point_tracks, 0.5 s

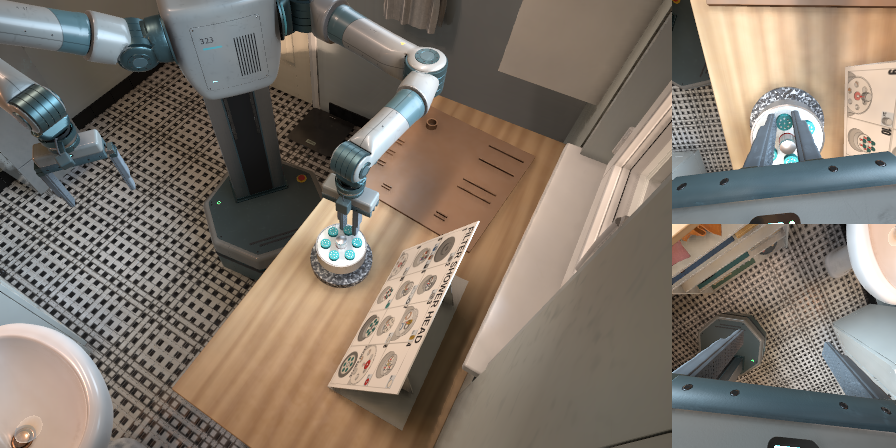R -558 -76 1058, 1 54 84, -94 30 -18, 128. L 35 8 1164, 1 54 84, 88 40 -27, 25. Base. Camera 1088, -1 -55 -84
0: (74.6, 157.1, 0.957)
1: (131.8, 182.1, 1.071)
2: (67.4, 199.9, 1.044)
10: (349.1, 199.2, 1.063)
11: (356.2, 229.5, 1.158)
12: (340.9, 222.7, 1.170)
base: (0.000, 0.000, 0.000)

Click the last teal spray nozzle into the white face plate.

0: (74.7, 156.9, 0.957)
1: (131.9, 182.0, 1.071)
2: (67.5, 199.7, 1.044)
10: (349.3, 202.0, 1.074)
11: (354.4, 231.0, 1.170)
12: (343.1, 225.9, 1.179)
